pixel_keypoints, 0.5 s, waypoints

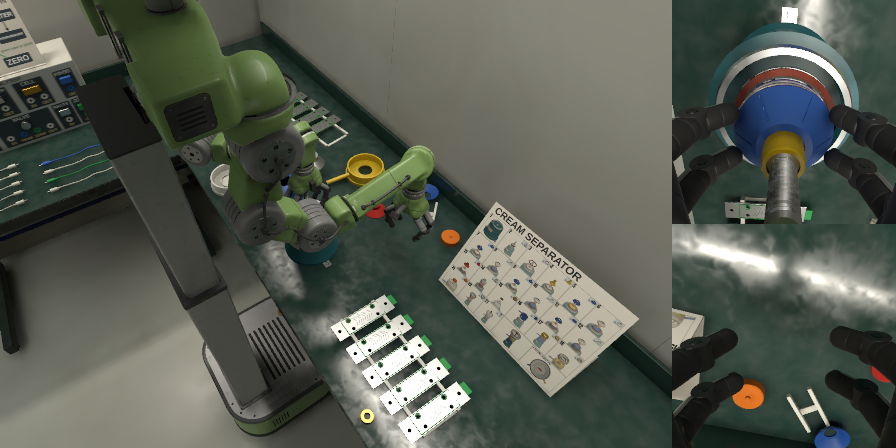R 207 12 1254, 2 64 77, -75 -49 43, 64, tips 19 -40 141, 18 40 141, -18 39 141, -18 -40 141. L -85 -53 1286, 2 64 77, 81 -47 37, 62, tips 19 39 141, 18 -39 141, -18 -40 141, -18 39 140. Base. Camera 1919, -2 -64 -77

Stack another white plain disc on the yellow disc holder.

R574463500581514501559495498t500500500i500500500m500500500r500500500 L467423491480459491460476493t500499500i500501500m500501499 B500500500
